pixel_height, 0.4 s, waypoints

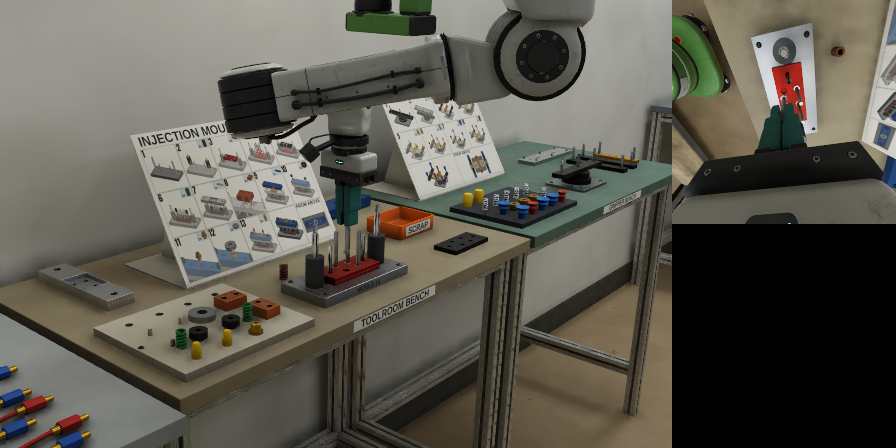R 29 435 1442, 0 100 0, -75 0 66, 6. Base. Camera 570, 1 30 96, 100 -2 0

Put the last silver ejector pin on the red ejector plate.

R346229112500500501494 B500500500
